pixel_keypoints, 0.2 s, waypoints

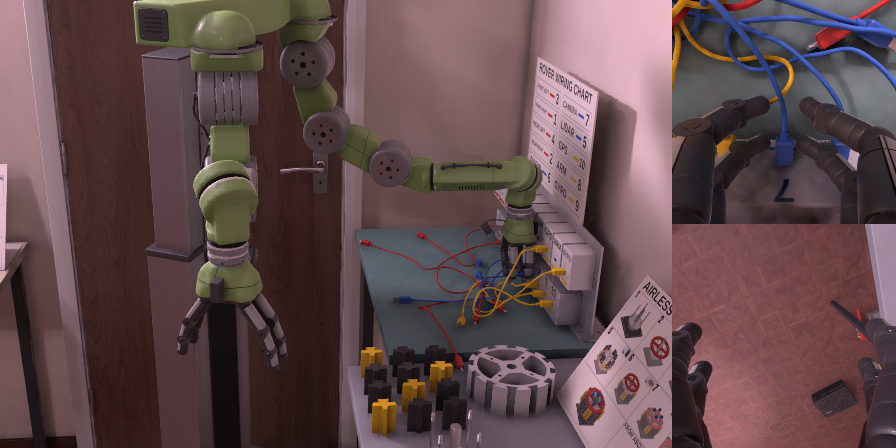R -159 190 1301, -1 93 37, 96 12 -27, 126, tips 18 -74 147, 18 74 147, -18 74 147, -18 -74 147. L 438 120 2078, 2 93 37, -7 -37 93, 22, tips 19 19 147, 18 -19 147, -18 -19 147, -18 19 146. Base. Camera 918, 1 -93 -37

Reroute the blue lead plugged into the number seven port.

R393577500353673500440694501 L680504500676567498678576502t500495500i500505500m500505500r500495500 B500500500
